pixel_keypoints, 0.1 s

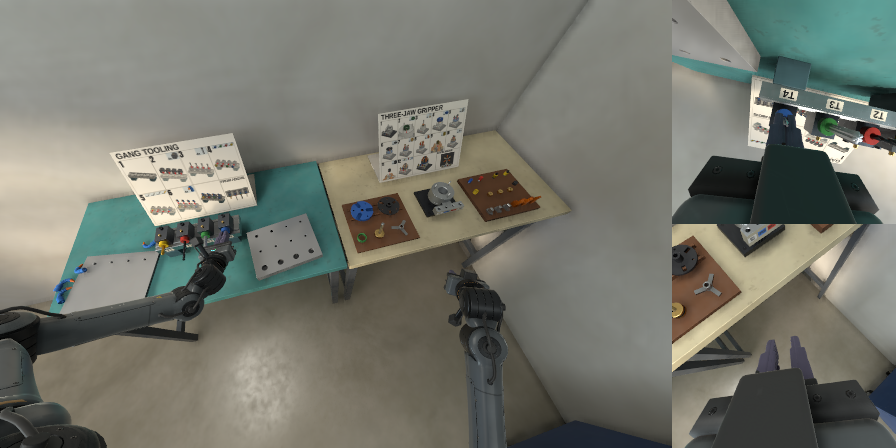R 380 165 706, 26 -8 96, 95 20 -24, 20. L -402 44 808, -19 -55 81, -97 23 -8, 5. Base. Head 15 60. Camera 1675, 0 -51 -86

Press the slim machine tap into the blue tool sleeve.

R630596501612573500626578501 L380547501387515500391513499 B500500500
